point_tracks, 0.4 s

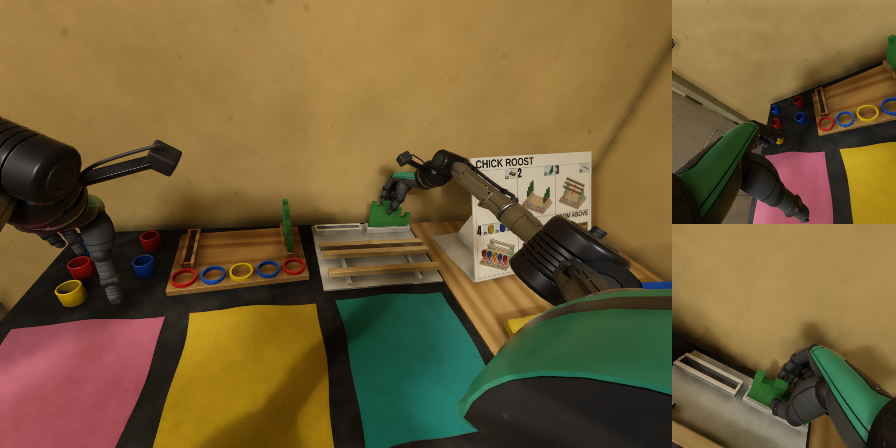R 144 -51 827, -38 76 53, -20 -62 76, 28, tips 15 25 124, 21 68 125, 4 69 125, -12 69 122, -28 70 109. L -305 56 395, -9 82 56, 61 49 -62, 96, tips 15 12 123, 21 -106 124, 4 -106 125, -13 -107 122, -28 -104 102. Base. Head -38 28. Camera 1301, 9 -82 -56
0: (408.3, 168.0, 0.764)
1: (389.3, 209.7, 0.809)
2: (383.7, 199.9, 0.845)
3: (0.015, 0.025, 0.124)
4: (0.021, 0.068, 0.125)
5: (0.004, 0.069, 0.125)
6: (-0.012, 0.069, 0.122)
7: (-0.028, 0.070, 0.109)
10: (69.8, 184.5, 0.327)
11: (113.5, 292.4, 0.358)
12: (102.5, 241.8, 0.431)
13: (0.015, 0.012, 0.123)
14: (0.021, -0.106, 0.124)
15: (0.004, -0.106, 0.125)
16: (-0.013, -0.107, 0.122)
17: (-0.028, -0.104, 0.102)
base: (0.000, 0.000, 0.000)
head: (-0.662, 0.490)

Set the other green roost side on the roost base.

0: (407.3, 172.0, 0.771)
1: (388.6, 213.2, 0.816)
2: (383.0, 203.2, 0.852)
5: (0.004, 0.068, 0.125)
6: (-0.013, 0.069, 0.122)
